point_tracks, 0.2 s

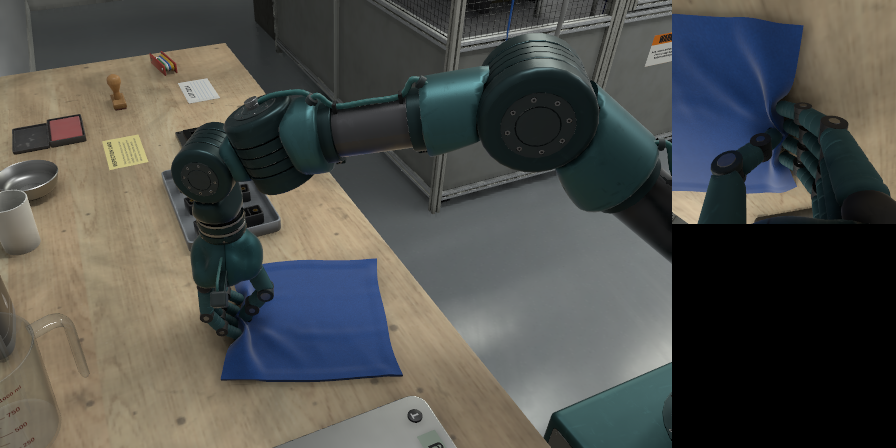R -140 125 850, 2 79 61, -100 7 -5, 0, tips 0 -12 144, 35 0 145, 12 7 148, -12 5 147, -35 0 145. Camera 1531, 0 -80 -60
0: (224.9, 245.5, 0.777)
1: (243.2, 310.3, 0.850)
2: (229.1, 311.4, 0.849)
3: (0.000, -0.012, 0.144)
4: (0.035, 0.000, 0.145)
5: (0.012, 0.007, 0.148)
6: (-0.012, 0.005, 0.147)
7: (-0.035, 0.000, 0.145)

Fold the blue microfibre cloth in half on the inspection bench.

0: (226.1, 239.7, 0.771)
1: (244.4, 305.4, 0.844)
2: (230.1, 306.5, 0.843)
3: (0.000, -0.005, 0.141)
5: (0.012, 0.000, 0.145)
6: (-0.012, 0.001, 0.145)
7: (-0.035, -0.001, 0.145)
